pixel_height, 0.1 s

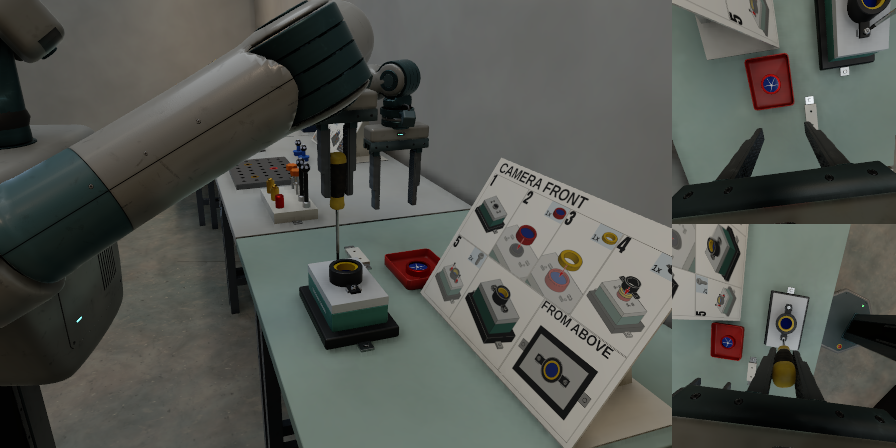R 0 279 859, 0 100 0, -95 0 -31, 29. L 124 374 1062, 0 100 0, -96 0 -30, 75. Base. Camera 511, 0 37 93, 100 1 0

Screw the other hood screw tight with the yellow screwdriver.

R337187231500424500490 L393200136500500500500 B500500500
